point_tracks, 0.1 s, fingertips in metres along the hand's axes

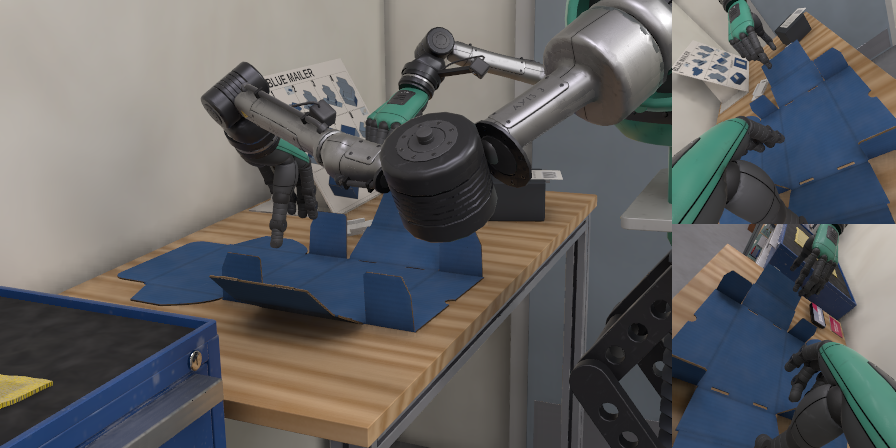R 102 -80 1570, -2 98 21, -64 15 -75, 59, tips 18 2 123, 17 97 124, 5 56 110, -11 43 96, -20 36 78. L -56 -1 1300, 6 94 33, -34 33 -88, 96, tips 15 12 123, 21 -103 125, 4 -106 125, -12 -107 122, -28 -104 102. Base. Camera 484, -3 -96 -26
0: (401.6, 97.1, 1.545)
1: (413.6, 170.0, 1.600)
2: (384.2, 175.5, 1.541)
3 thumb: (0.018, 0.002, 0.123)
4 index: (0.017, 0.097, 0.124)
5 middle: (0.005, 0.056, 0.110)
6 ring: (-0.011, 0.043, 0.096)
7 little: (-0.020, 0.036, 0.078)
10: (285.5, 134.1, 1.261)
11: (275.6, 237.6, 1.249)
12: (308.6, 208.5, 1.351)
13 thumb: (0.015, 0.012, 0.123)
14 index: (0.021, -0.103, 0.125)
15 middle: (0.004, -0.106, 0.125)
16 ring: (-0.012, -0.107, 0.122)
17 little: (-0.028, -0.104, 0.102)
base: (0.000, 0.000, 0.000)

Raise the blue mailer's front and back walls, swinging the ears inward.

0: (401.7, 97.1, 1.545)
1: (420.3, 168.7, 1.614)
2: (377.2, 176.8, 1.527)
3 thumb: (0.016, -0.012, 0.124)
4 index: (0.021, 0.103, 0.125)
5 middle: (0.004, 0.105, 0.126)
6 ring: (-0.012, 0.101, 0.123)
7 little: (-0.029, 0.098, 0.105)
10: (285.4, 134.1, 1.261)
11: (275.4, 237.6, 1.249)
12: (308.4, 208.5, 1.351)
14 index: (0.021, -0.106, 0.124)
